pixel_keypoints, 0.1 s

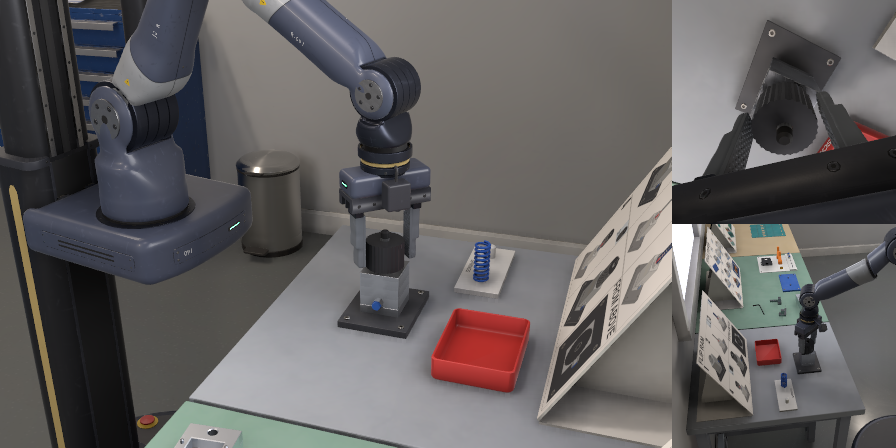R 66 38 1104, 2 91 40, 93 -16 32, 62. Base. Camera 1423, -2 -92 -40

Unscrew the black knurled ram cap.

R548414501517540516578541485 B500500500
